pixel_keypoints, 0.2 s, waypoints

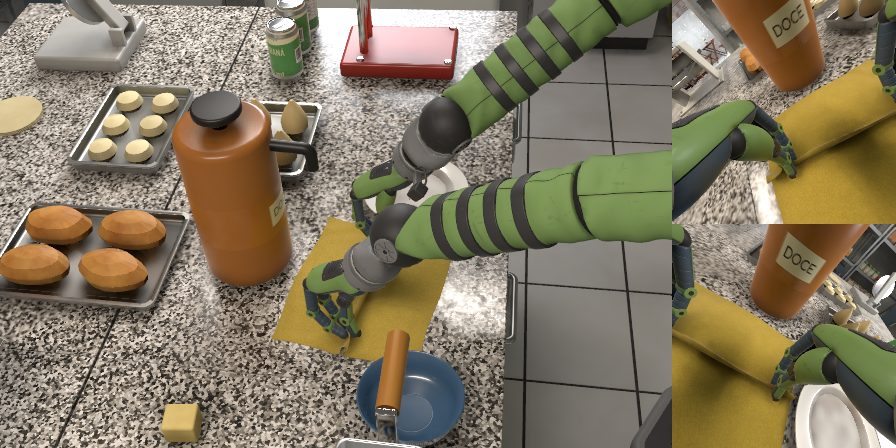R 78 20 1286, 13 71 69, -93 -14 33, 0, tips 14 29 146, 23 43 144, 6 43 144. L 14 149 1164, 13 72 69, 93 14 -33, 0, tips 15 -28 146, 23 -44 144, 6 -42 144. Camera 941, -8 -71 -70

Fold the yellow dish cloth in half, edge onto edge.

R540429498553514498541512498t501514499i497492496m500497498 L498566496517651496501647497t501485499i498506496m500505497
